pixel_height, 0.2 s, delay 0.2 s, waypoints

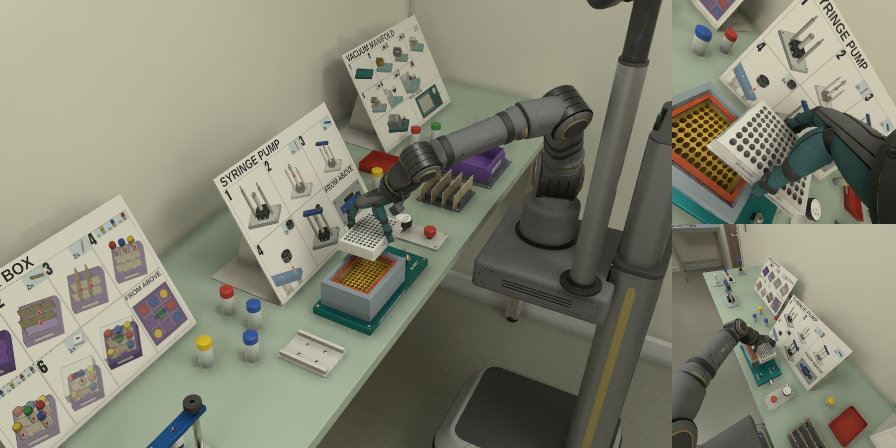R 64 843 1214, 5 100 1, -85 3 52, 78, tips 13 -8 104, 18 81 105, 4 82 105. Base. Camera 974, 0 56 83, 100 1 0

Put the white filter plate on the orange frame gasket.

R365248121499500500485t501515503i500489501m500495500 B500500500
